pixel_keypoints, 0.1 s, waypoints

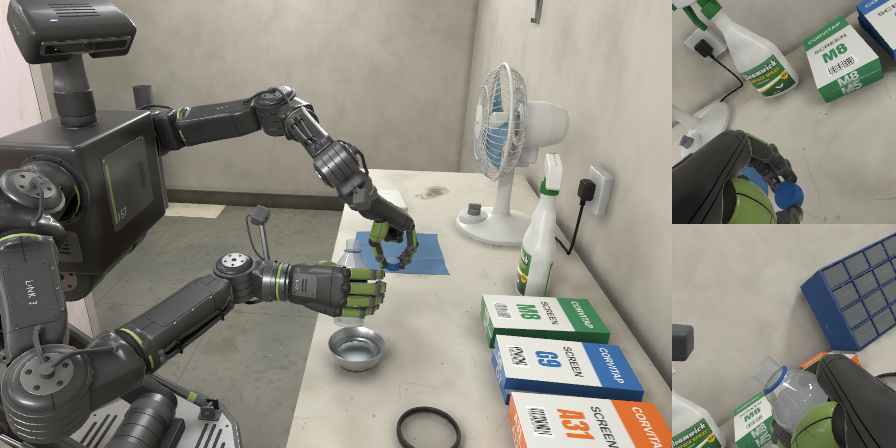R 63 86 815, 85 5 53, 53 6 -85, 0, tips 17 42 119, 21 55 122, 4 55 122, -12 59 122, -27 65 109. L 106 72 967, 0 91 42, -98 9 -20, 18, tips 16 -32 123, 24 -65 125, 5 -65 124, -10 -40 62, -21 -40 56. Camera 540, 1 -91 -42

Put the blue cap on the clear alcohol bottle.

R477563584530542581538547584t502521491i499489496m500500500r500500500l500498500 L551406451543502452554498455t502469486i497518494m500517493r500499495l500500497
